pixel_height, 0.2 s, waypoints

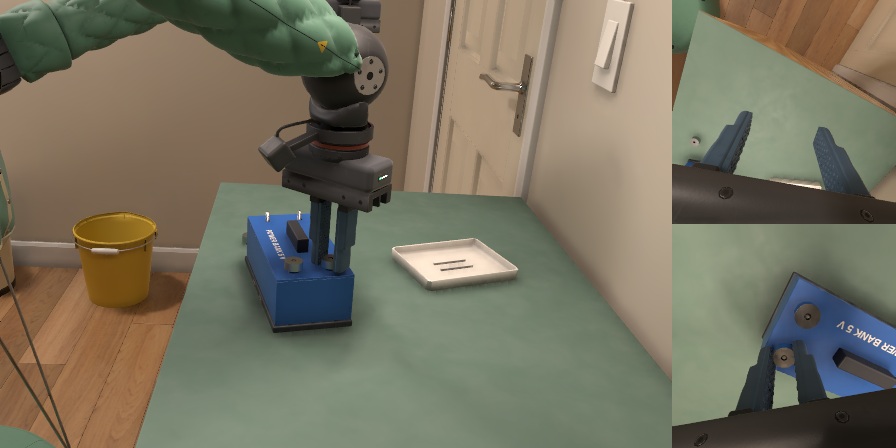R 17 333 727, 0 100 0, -83 0 56, 19. L 17 213 1151, -1 100 0, 96 1 28, 60. Camera 416, 3 38 93, 100 -7 0

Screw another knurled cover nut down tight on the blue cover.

R330255083499500500515
